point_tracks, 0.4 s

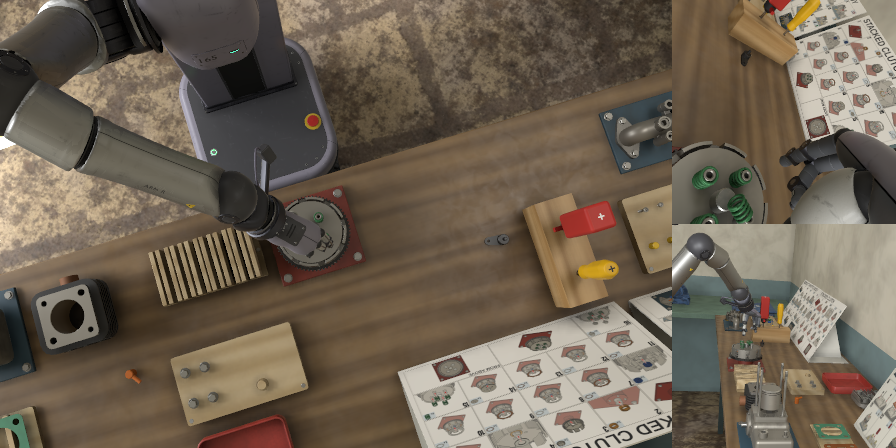R -49 17 976, 0 11 99, 89 46 -5, 47, tips 12 1 105, 16 81 106, 4 39 82, -9 34 55. Base. Camera 1122, 0 -11 -99
0: (300.7, 225.8, 0.856)
1: (286.6, 224.2, 0.977)
2: (322.8, 243.0, 0.974)
3: (0.012, 0.001, 0.105)
4: (0.016, 0.081, 0.106)
5: (0.004, 0.039, 0.082)
6: (-0.009, 0.034, 0.055)
base: (0.000, 0.000, 0.000)

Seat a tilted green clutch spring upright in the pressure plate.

0: (300.7, 225.7, 0.857)
1: (283.1, 222.3, 0.978)
2: (326.4, 244.8, 0.974)
3: (0.013, -0.010, 0.104)
4: (0.014, 0.089, 0.104)
5: (0.004, 0.037, 0.063)
6: (-0.009, 0.034, 0.054)
